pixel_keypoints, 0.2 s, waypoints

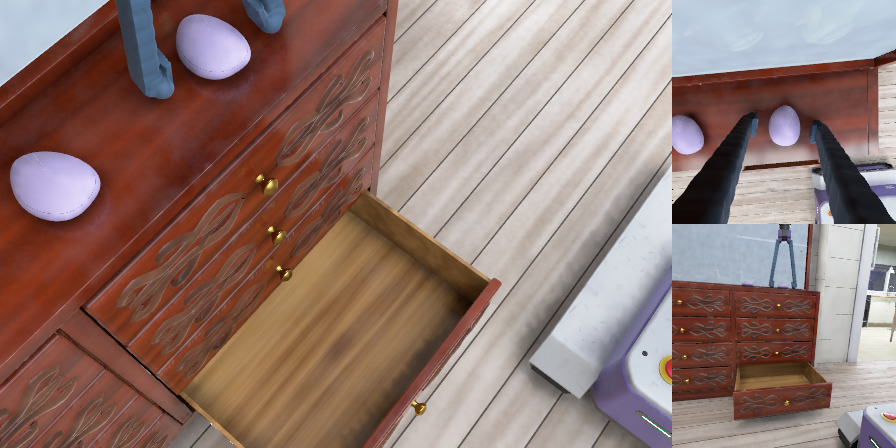R -135 -195 726, 0 42 91, 78 -56 26, 114. Camera 1276, 0 -42 -91

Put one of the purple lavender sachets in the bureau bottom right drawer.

R352117501320274501424181502
